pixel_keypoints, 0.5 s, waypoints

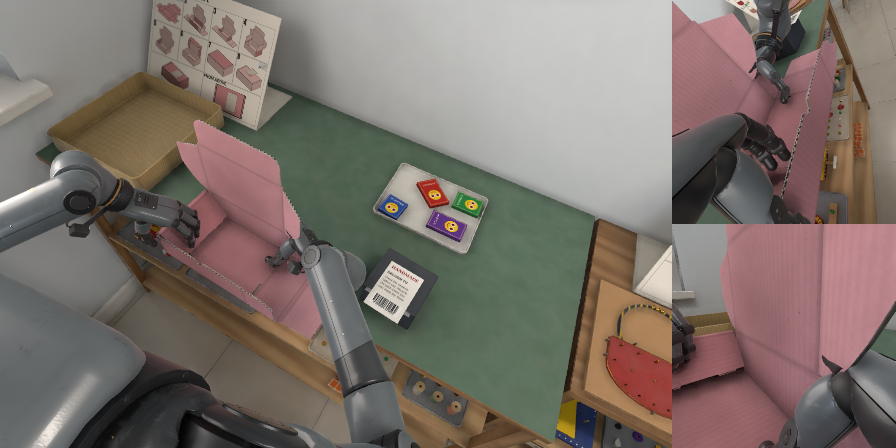R -151 41 880, -75 28 60, -8 -94 33, 62, tips 17 8 120, 27 86 124, 6 86 124, -16 86 121. L -350 35 828, -5 59 81, -99 8 -13, 61, tips 17 -9 124, 27 -86 125, 6 -86 125, -16 -87 121. Base. Camera 773, 7 -58 -81

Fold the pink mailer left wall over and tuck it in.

R470510507433561506432502509t487489498i500500500m500500500r500499500 L327455536328505539360512522t500494500i500504500m500501500r500500500 B500500500
